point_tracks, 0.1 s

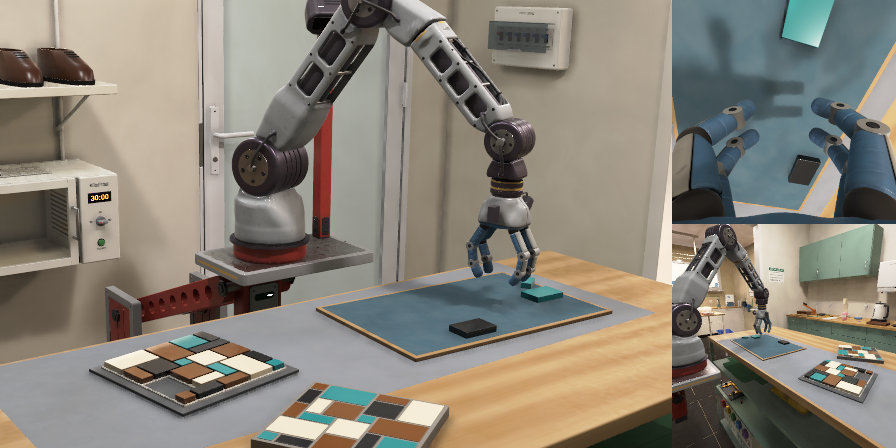R 311 91 1767, -2 97 23, 77 17 -62, 56, tips 18 -36 146, 18 36 146, -18 36 146, -18 -37 146. Camera 570, 2 -97 -23
0: (504.2, 209.0, 1.740)
1: (482.5, 267.2, 1.791)
2: (518.0, 275.2, 1.744)
3: (0.018, -0.036, 0.146)
4: (0.018, 0.036, 0.146)
5: (-0.018, 0.036, 0.146)
6: (-0.018, -0.037, 0.146)

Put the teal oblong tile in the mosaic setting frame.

0: (522.9, 206.8, 1.768)
1: (502.4, 263.6, 1.823)
2: (535.6, 272.3, 1.769)
3: (0.018, -0.037, 0.146)
5: (-0.018, 0.036, 0.147)
